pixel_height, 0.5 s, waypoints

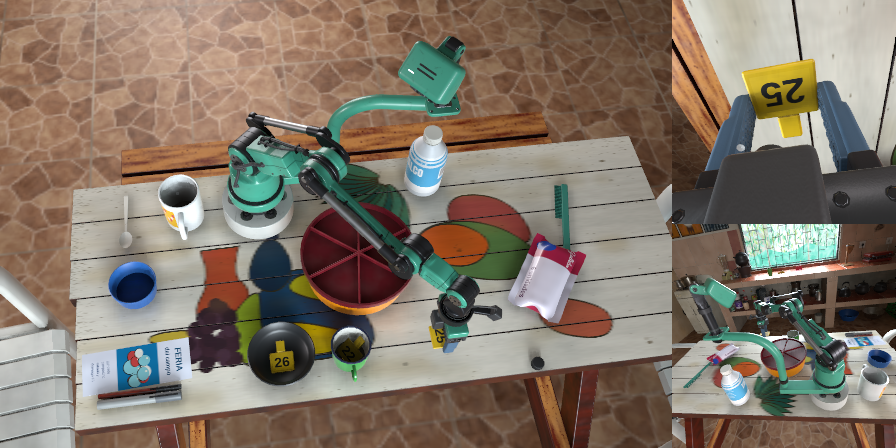R 233 1225 491, 0 100 0, -14 0 99, 43. Camera 1300, 3 86 50, 100 -3 0

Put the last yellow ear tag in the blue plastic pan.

R422320109500500500490
